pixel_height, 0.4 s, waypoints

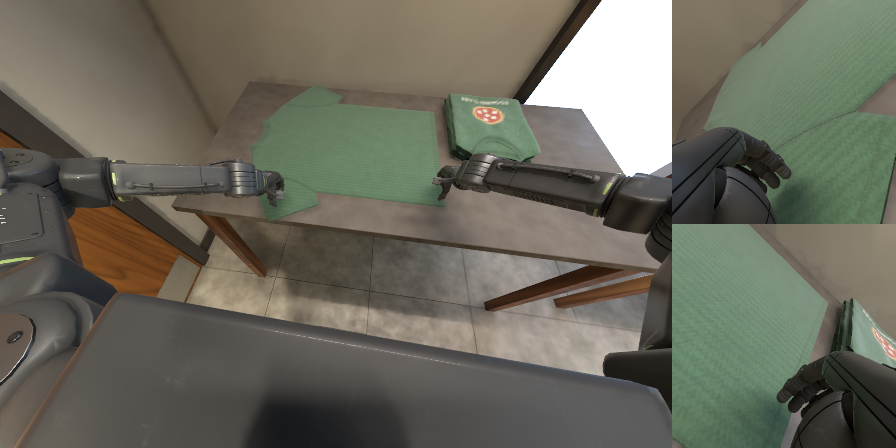R 320 544 438, 0 100 0, 16 0 99, 50, tips 13 8 104, 18 70 106, 3 70 105, -10 71 102, -23 73 92. L -177 543 415, 0 100 0, -16 0 -99, 50, tips 12 -8 105, 18 -70 106, 3 -70 105, -10 -71 102, -23 -73 92. Base. Camera 588, 0 86 50, 100 0 0

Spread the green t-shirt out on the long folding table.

R434193012500500500501t500500500i500500500m500500500r500500500l500500500 L279202012500500500501t500501500i500500500m500501500r500500500l500500500 B500500500
